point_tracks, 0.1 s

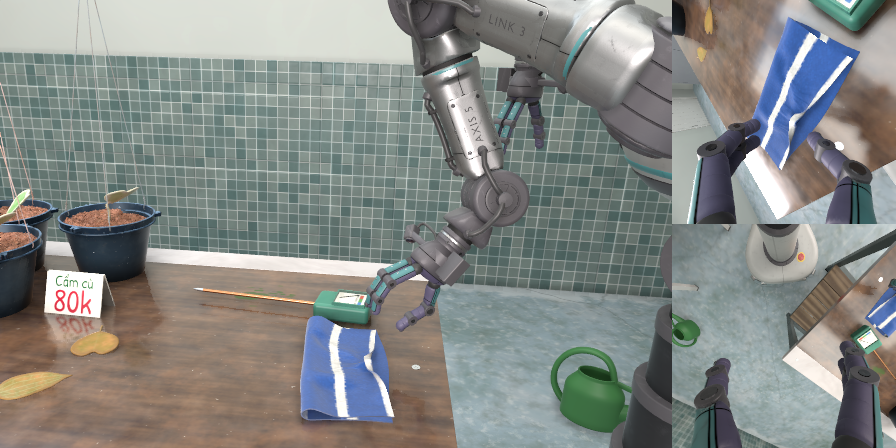R 248 -108 755, -3 95 30, -78 16 -60, 83, tips 0 -50 96, 8 49 97, -8 49 97. L 61 100 625, -65 75 9, 68 53 51, 37, tips 0 25 96, 8 -24 97, -8 -24 97. Camera 343, 3 -96 -29
0: (529.8, 50.6, 0.720)
1: (539.6, 140.5, 0.786)
2: (494.9, 146.4, 0.724)
3: (0.000, -0.050, 0.096)
4: (0.008, 0.049, 0.097)
5: (-0.008, 0.049, 0.097)
10: (460.9, 231.2, 0.614)
11: (404.8, 323.0, 0.640)
12: (372.5, 300.1, 0.610)
13: (0.000, 0.025, 0.096)
14: (0.008, -0.024, 0.097)
15: (-0.008, -0.024, 0.097)

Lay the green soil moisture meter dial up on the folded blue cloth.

0: (529.8, 50.6, 0.720)
1: (539.5, 140.5, 0.786)
2: (494.8, 146.4, 0.724)
10: (440.0, 213.2, 0.631)
11: (401.3, 309.7, 0.666)
12: (359.8, 290.4, 0.616)
13: (0.000, 0.036, 0.096)
14: (0.008, -0.035, 0.097)
15: (-0.008, -0.035, 0.097)
